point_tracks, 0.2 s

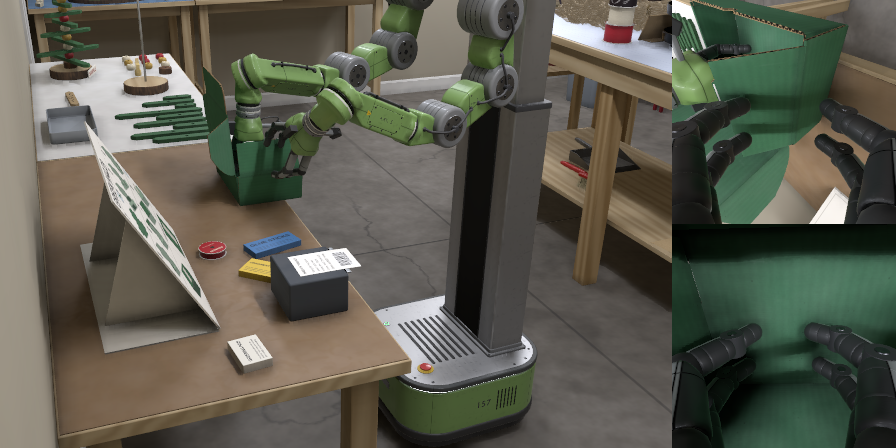R -226 -128 1958, -8 91 40, 36 40 -84, 35, tips 19 -26 144, 18 25 143, -18 34 146, -18 -36 146. L -130 -150 1777, -55 40 74, 24 92 -31, 60, tips 19 38 147, 18 -37 147, -18 -39 147, -18 38 147. Base. Camera 1574, 1 -91 -42
0: (246.7, 125.9, 1.910)
1: (242.1, 168.2, 1.981)
2: (247.9, 175.8, 1.935)
3: (0.019, -0.026, 0.144)
4: (0.018, 0.025, 0.143)
5: (-0.018, 0.034, 0.146)
6: (-0.018, -0.036, 0.146)
10: (305.2, 131.4, 1.688)
11: (281.7, 172.6, 1.764)
12: (273.9, 141.4, 1.789)
13: (0.019, 0.038, 0.147)
14: (0.018, -0.037, 0.147)
15: (-0.018, -0.039, 0.147)
16: (-0.018, 0.038, 0.147)
base: (0.000, 0.000, 0.000)

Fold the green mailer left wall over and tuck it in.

0: (247.7, 131.7, 1.919)
1: (242.0, 172.1, 2.000)
2: (250.2, 182.9, 1.935)
3: (0.019, -0.037, 0.147)
4: (0.018, 0.036, 0.147)
5: (-0.018, 0.036, 0.147)
6: (-0.018, -0.037, 0.146)
10: (304.3, 131.1, 1.705)
11: (279.9, 173.6, 1.775)
12: (271.7, 141.8, 1.803)
13: (0.019, 0.039, 0.147)
14: (0.018, -0.040, 0.147)
16: (-0.018, 0.039, 0.147)
